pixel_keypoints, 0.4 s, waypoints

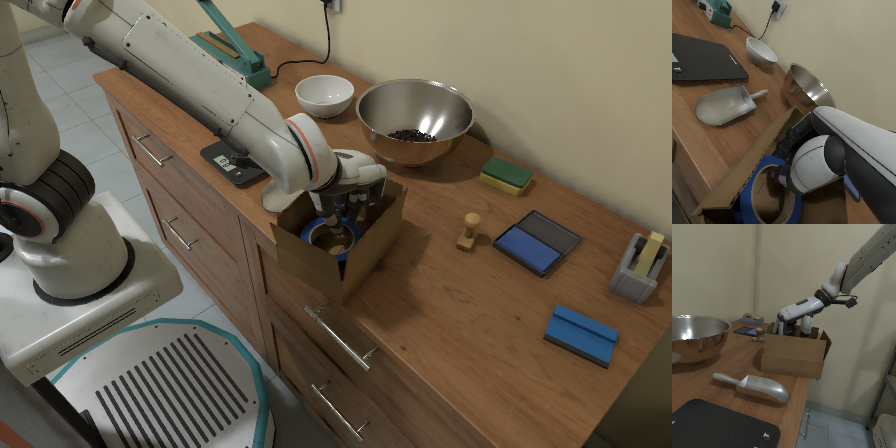R 11 -9 872, 9 69 72, 45 -68 59, 8, tips 22 49 177, 35 78 179, 9 80 177, -14 61 80, -31 60 72. Camera 681, 0 -71 -71

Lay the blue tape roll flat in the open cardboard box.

R498440530502516530506505524t507531489i496484494m498488494r499500500l501500500
